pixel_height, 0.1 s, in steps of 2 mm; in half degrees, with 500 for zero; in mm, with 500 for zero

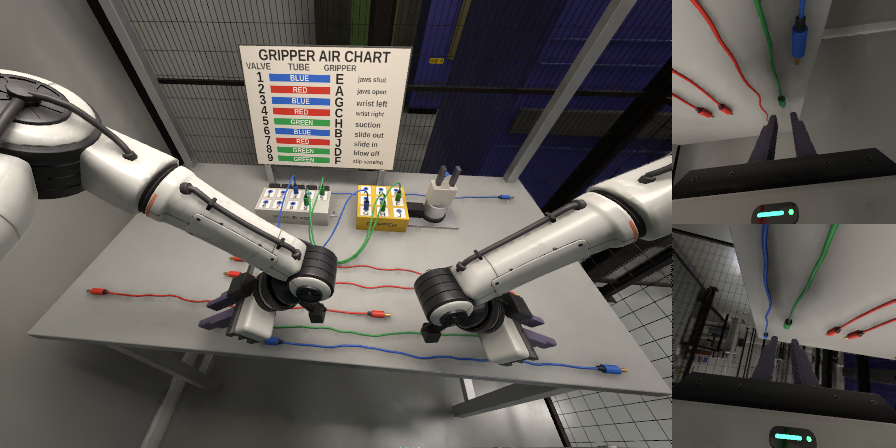R 364 446 153, 85 53 0, 0 0 100, 25. L -234 447 185, -79 62 3, -4 0 -100, 25. Camera 1357, 0 73 68, 100 0 0

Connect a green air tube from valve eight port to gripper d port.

R532333448500504500497 L214317448500501500497
